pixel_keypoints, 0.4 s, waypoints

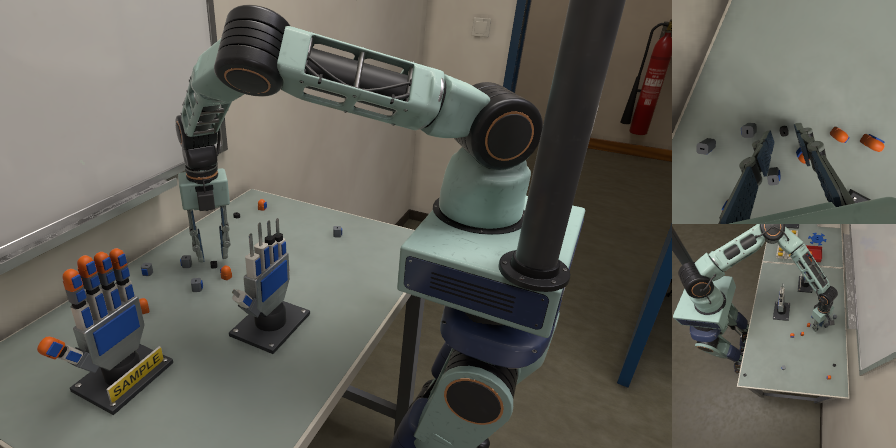R -275 57 1136, -2 85 52, 96 -13 25, 38. Base. Camera 644, 1 -88 -48

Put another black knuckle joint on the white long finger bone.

R371480507364552507390545508 B500500500
